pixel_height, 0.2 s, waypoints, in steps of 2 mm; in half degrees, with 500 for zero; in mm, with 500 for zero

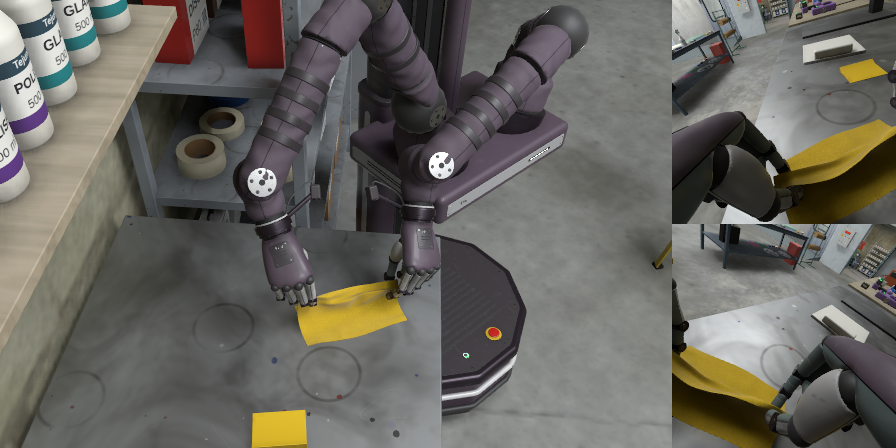R -50 1001 810, 20 98 6, 29 0 -96, 0, tips 16 31 141, 15 46 142, 7 37 68, -9 35 60, -22 35 54. L 101 1033 853, -33 94 -10, -29 0 96, 0, tips 17 -32 141, 16 -46 142, 7 -36 69, -9 -35 61, -23 -34 54. Camera 1968, 0 71 71, 100 0 0

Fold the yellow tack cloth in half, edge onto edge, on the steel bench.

R309297483t500511497i502490496m500500500r500500500l500500500 L390288469500500500500t499491498i501508497m500501501r500501502l500500502
